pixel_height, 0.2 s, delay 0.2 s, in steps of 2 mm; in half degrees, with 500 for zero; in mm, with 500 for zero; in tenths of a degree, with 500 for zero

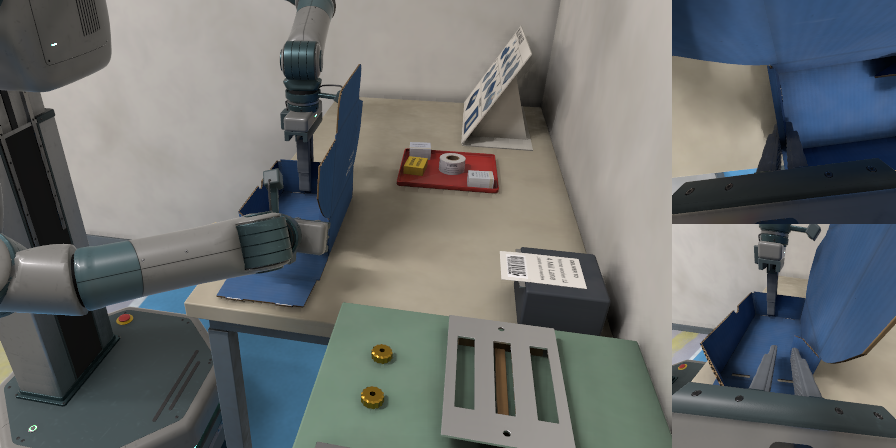R -58 492 852, 17 42 89, 98 3 -20, 26. L -68 506 1060, 0 100 0, -20 0 -98, 9. Base. Camera 1313, 0 50 87, 100 1 0

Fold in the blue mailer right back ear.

R308224410500500500501 L305183402500500500495 B500500500
